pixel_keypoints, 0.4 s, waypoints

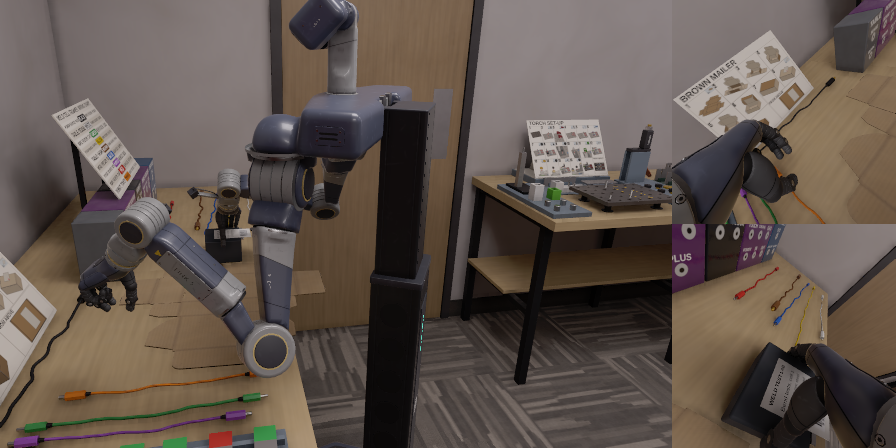R -363 42 1595, -9 94 33, -20 -34 92, 96, tips 12 -19 120, 23 113 120, 6 112 122, -11 113 118, -27 106 101. L -423 155 970, 3 85 53, 98 9 -19, 29, tips 15 -25 124, 24 -69 126, 6 -69 125, -10 -40 66, -22 -39 59. Base. Camera 667, 2 -94 -35

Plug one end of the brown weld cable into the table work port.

R402457504402521505402501505t504540505i498476506m499487502r499494502l499498501 L268542500294618500274615499t500499500i500500500m500500500r500500500l500500500 B500500500
